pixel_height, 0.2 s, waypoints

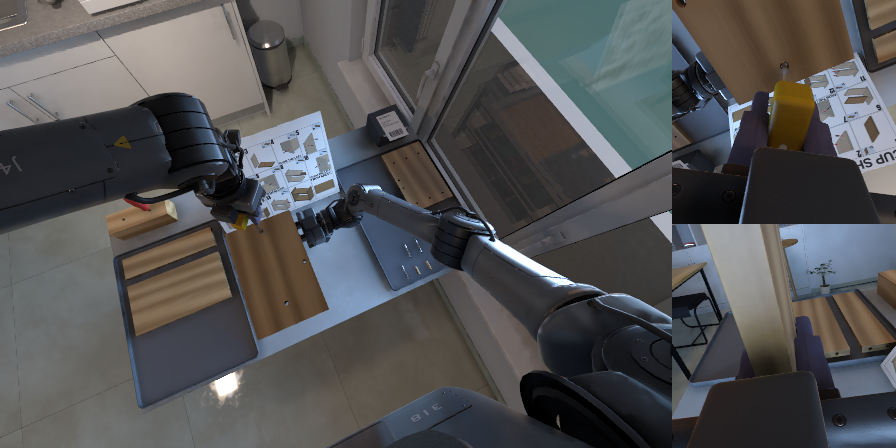R -159 752 212, -92 -2 -39, -39 0 92, 20. L -175 536 206, -1 100 0, -98 -1 21, 26. Base. Camera 959, 0 94 33, 100 0 0

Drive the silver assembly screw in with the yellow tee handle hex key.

R276240207500499499480 L248215417500555499475 B500500500
